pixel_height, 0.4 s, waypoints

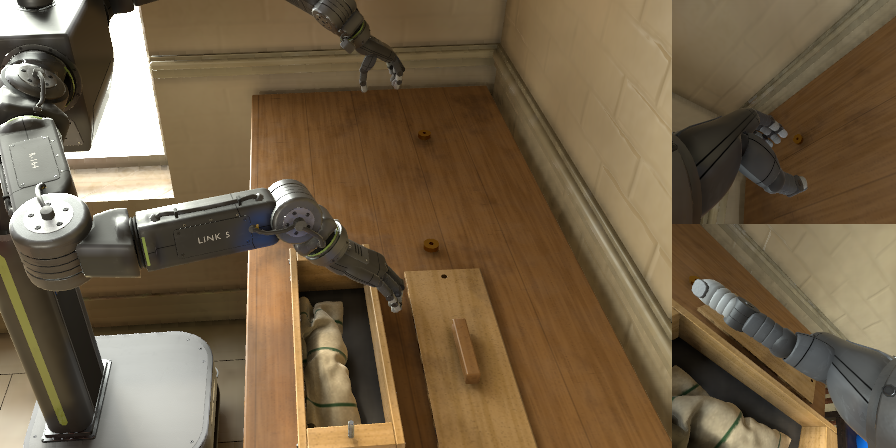R 38 743 762, 0 100 0, 100 0 7, 64, tips 103 6 29, 18 83 105, 3 82 105, -11 84 102, -24 86 87. L 94 727 1398, 1 100 0, -97 1 -24, 57, tips 13 -4 104, 18 -74 105, 3 -74 105, -11 -75 102, -24 -76 91. Base. Camera 893, 0 62 78, 100 0 0

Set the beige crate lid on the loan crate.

R366300145500500501499t500500500i500500500m500499500r500500500l501501500 L382087162500500501499t500500500i500500500l500501501 B574477498
